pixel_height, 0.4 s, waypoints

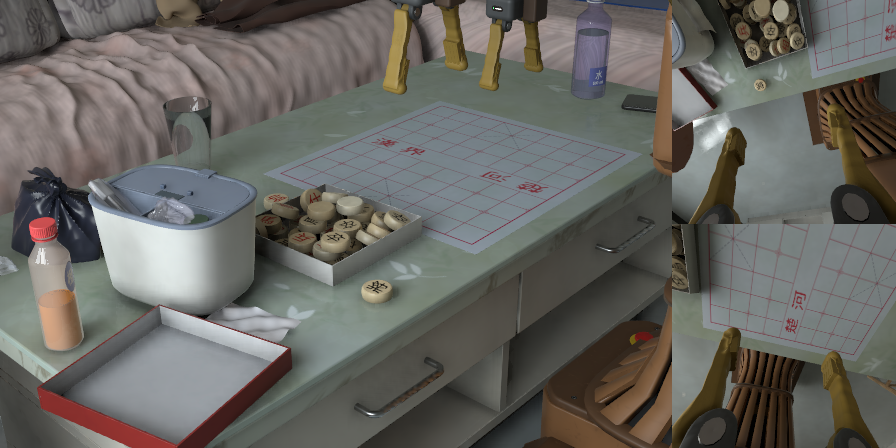R 250 440 1380, 0 100 0, 70 0 71, 100. L 98 347 1104, 0 100 0, 70 0 71, 100. Camera 631, -1 44 90, 100 3 0

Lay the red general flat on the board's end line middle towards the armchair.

R510102142500500500500 L426108236500500500500
